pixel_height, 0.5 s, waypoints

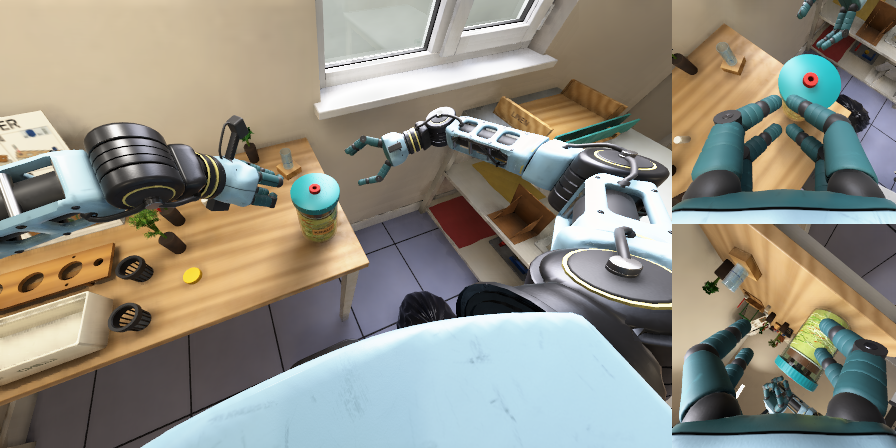R 60 437 473, -87 48 -8, 39 59 -71, 70, tips 19 -42 131, 19 45 131, -19 44 131, -19 -45 132. L -128 330 304, 35 74 58, 86 0 -52, 4, tips 19 10 132, 19 -10 131, -19 -10 131, -19 10 131. Base. Camera 559, 0 84 54, 100 0 0

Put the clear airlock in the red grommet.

R333144131605471474479t500510499i500487499m500486499r500513499 L232196235499500500499t500500499i500499500m500500500r500500500 B500500500
